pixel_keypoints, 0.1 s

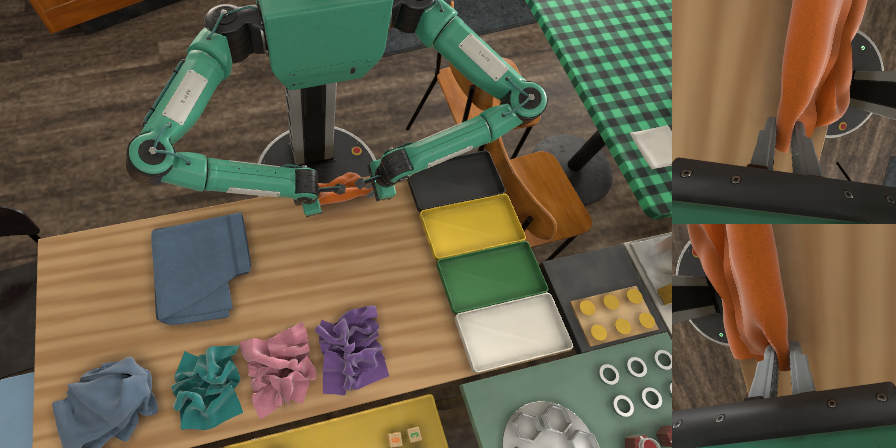R -70 -61 1385, 6 19 98, 23 95 -20, 13. L 105 -101 1409, -28 26 92, -23 -95 20, 16. Base. Camera 1293, 3 -41 -91

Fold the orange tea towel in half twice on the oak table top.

R473457499477470498478480498 L548433499533449498535462499 B500500500
